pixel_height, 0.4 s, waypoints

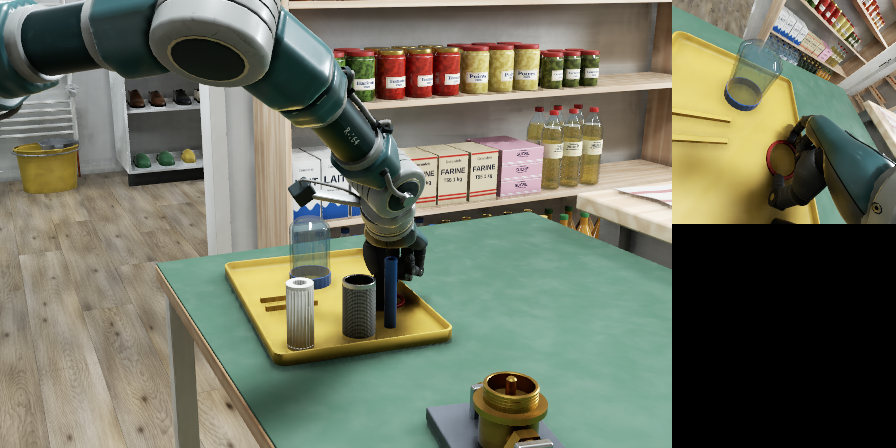R 59 406 981, 0 100 -1, 19 1 98, 33, tips 16 14 109, 16 80 109, 6 44 65, -10 41 59, -21 40 53. Base. Camera 411, 0 29 96, 100 0 0

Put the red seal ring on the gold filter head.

R381270048500500500485t500505499i500495499m500501498r500501499l500501499 B500500500
